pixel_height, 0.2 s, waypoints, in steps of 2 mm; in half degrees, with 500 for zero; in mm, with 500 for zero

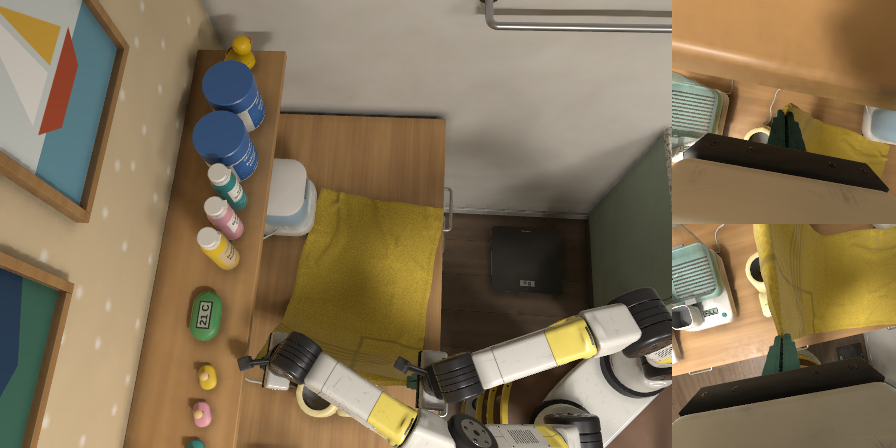R 61 1310 82, -25 97 3, 10 -1 99, 2. L -264 1310 125, -40 92 5, 12 0 99, 2. Camera 2526, -8 94 32, 100 8 0

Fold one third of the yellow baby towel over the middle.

R409381601499502498498 L264358602499498499498
